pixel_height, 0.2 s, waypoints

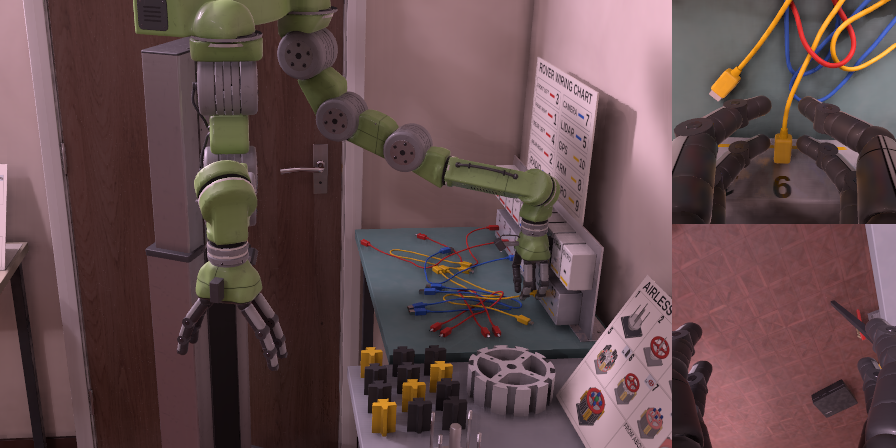R -153 654 1141, 0 100 0, 96 0 -29, 126, tips 18 -74 147, 18 74 147, -18 74 147, -18 -74 147. L 455 865 1788, 1 100 2, -10 -2 99, 21, tips 19 19 147, 18 -18 147, -18 -19 147, -18 19 147. Base. Camera 918, 0 37 93, 100 -1 0

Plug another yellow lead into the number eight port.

R231348265500500500500 L527290053500500500501t500500501i500500500m500500500r500499500 B500500500
